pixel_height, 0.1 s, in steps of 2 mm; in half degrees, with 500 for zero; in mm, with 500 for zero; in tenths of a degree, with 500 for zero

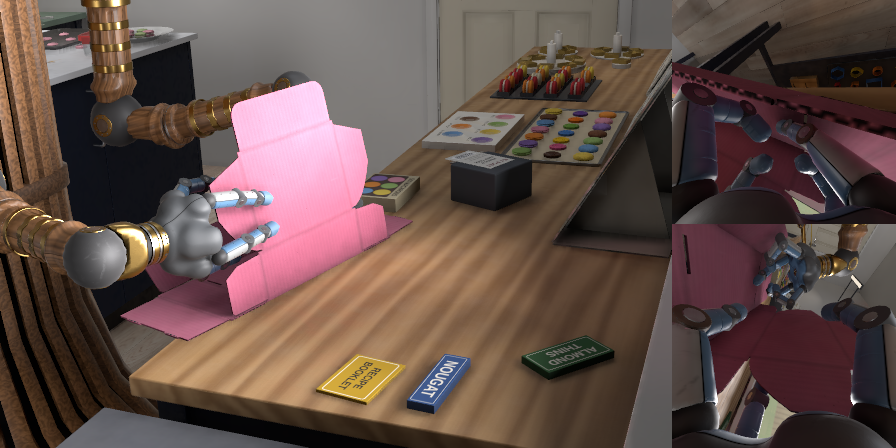R -157 485 1386, 64 11 76, 42 -87 -24, 95, tips 0 -80 179, 80 0 179, -1 35 190, -33 4 190. L -77 598 1576, 7 80 -59, -8 60 80, 12, tips 0 -3 176, 34 0 132, 0 -35 132, -34 0 132. Base. Camera 1411, -2 34 94, 100 5 0

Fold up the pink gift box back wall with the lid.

R255218464508502511499t500500501i500500500m501500500r500500500 L308243403501500500522t500521510i500500500m500500500r500500500 B500500500
